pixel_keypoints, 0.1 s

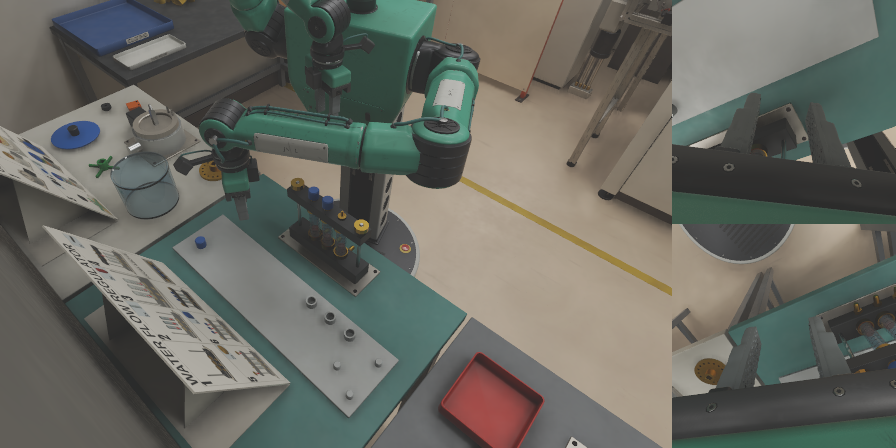R -21 -256 988, -2 66 75, 56 63 -54, 44. L -200 -39 922, -1 66 75, -22 -74 64, 42. Camera 826, 2 -66 -75

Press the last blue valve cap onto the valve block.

R490258500 L377423530383471524391498529
